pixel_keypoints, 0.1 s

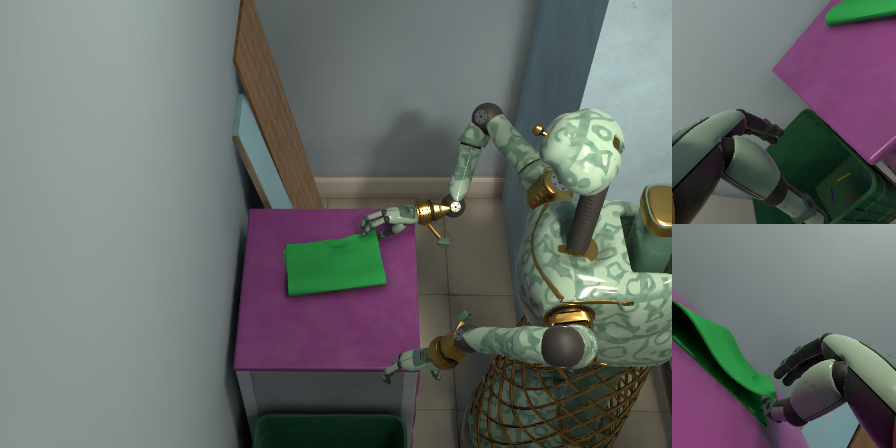R 82 24 2076, -72 52 46, -67 -35 -65, 25, tips 13 22 104, 17 58 105, 3 60 105. L 156 308 1806, 3 61 80, 100 0 -3, 81, tips 13 10 103, 18 -89 104, 3 -90 105. Camera 2456, -2 -60 -80

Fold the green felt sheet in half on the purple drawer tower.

R573479497539523496529515498t500498500i501500500m500499500 L578681500
